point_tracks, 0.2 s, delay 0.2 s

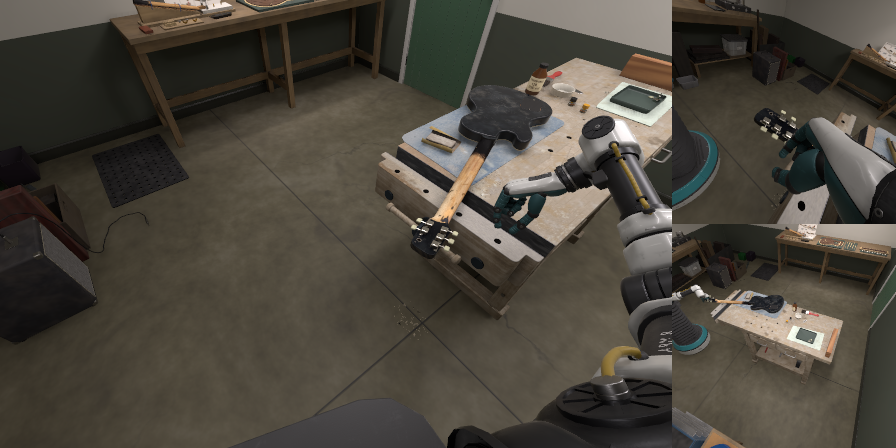R 383 4 692, -18 85 50, -85 -39 36, 7, tips 15 31 125, 15 62 125, 6 44 74, -10 40 66, -21 39 60. Base. Head -18 48. Camera 661, 0 -67 -74
0: (532.0, 175.4, 0.631)
1: (511.6, 227.1, 0.687)
2: (499.1, 222.4, 0.696)
3: (0.015, 0.031, 0.125)
4: (0.015, 0.062, 0.125)
5: (0.006, 0.044, 0.074)
6: (-0.010, 0.040, 0.066)
7: (-0.021, 0.039, 0.060)
base: (0.000, 0.000, 0.000)
head: (-0.312, 0.836)

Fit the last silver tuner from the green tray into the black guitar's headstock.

0: (532.0, 175.5, 0.631)
1: (511.6, 227.1, 0.687)
2: (499.2, 222.5, 0.696)
4: (0.015, 0.063, 0.125)
base: (-0.007, -0.040, 0.020)
